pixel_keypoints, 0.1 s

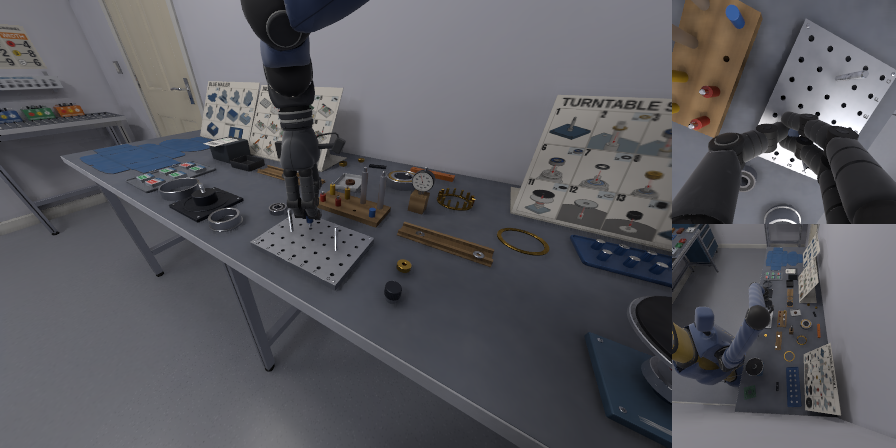R -56 -29 506, 8 84 54, -19 55 -81, 0, tips 0 -5 174, 15 5 176, -15 4 175. Base. Head -3 34. Camera 314, 0 -83 -56

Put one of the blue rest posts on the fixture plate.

R466404502475478502473485502t500510495i500493497m500494497
